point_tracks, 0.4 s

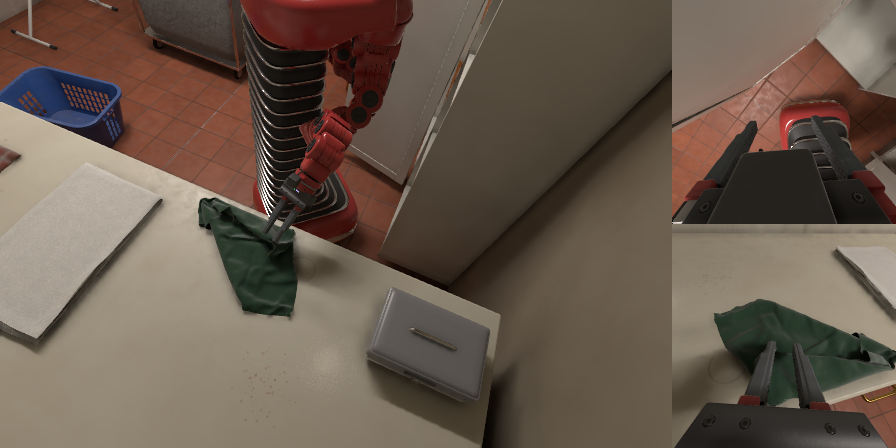R -159 23 881, -57 80 18, -76 -60 25, 25. L 207 -650 1679, -12 52 84, 38 81 -45, 80. Camera 1750, 12 -52 -84
0: (297.5, 192.7, 0.860)
1: (277.4, 237.5, 0.876)
2: (264.6, 226.7, 0.887)
10: (384.6, 63.1, 1.578)
11: (383.2, 92.7, 1.657)
12: (374.0, 79.3, 1.701)

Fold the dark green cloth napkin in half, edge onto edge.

0: (297.6, 202.7, 0.897)
1: (280.6, 246.2, 0.916)
2: (267.9, 236.5, 0.926)
10: (384.6, 63.1, 1.578)
11: (383.2, 92.8, 1.657)
12: (374.1, 79.3, 1.701)
